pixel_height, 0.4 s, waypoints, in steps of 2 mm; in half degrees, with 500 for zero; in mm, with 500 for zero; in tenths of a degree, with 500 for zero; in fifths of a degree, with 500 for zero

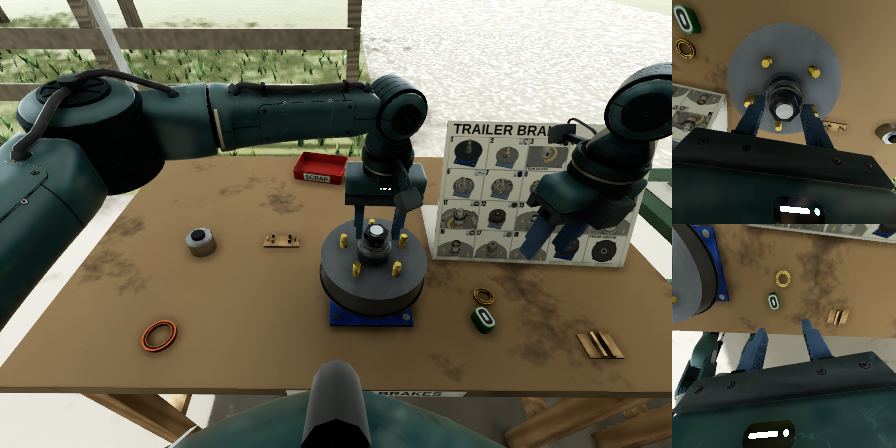R 307 326 292, 0 100 0, 97 0 26, 48. L 69 357 352, 0 100 0, -100 0 4, 50. Base. Head 0 44. Camera 1338, 0 70 72, 100 0 0

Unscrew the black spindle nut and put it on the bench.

R545244506 L376230490500548499500 B500500500
